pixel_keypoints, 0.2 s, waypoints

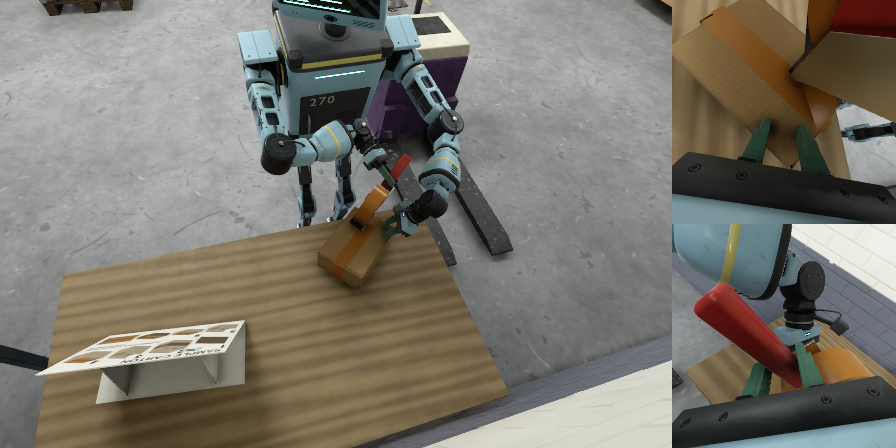R 195 -147 1125, 58 82 -3, -41 26 -87, 31. L 178 21 1177, -62 40 68, 4 -84 54, 35. Base. Camera 1115, 5 -53 -84

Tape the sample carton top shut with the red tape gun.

R534395498555437489553439514 L573488506547497509549521504 B500500500
